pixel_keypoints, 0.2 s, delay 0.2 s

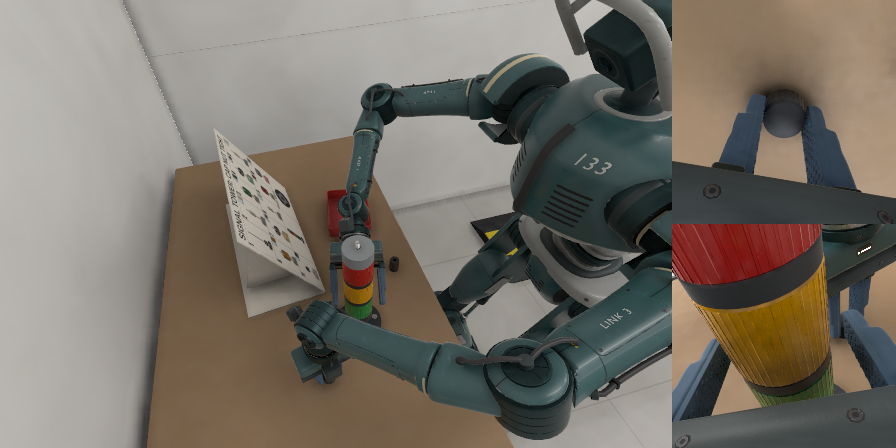R 47 154 728, 3 90 -43, -100 4 2, 85. L -16 305 727, 6 69 72, 89 -37 27, 29. Base. Camera 757, -5 -68 -73

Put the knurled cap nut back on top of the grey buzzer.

R517513527 L485677484500710484481724487 B500500500
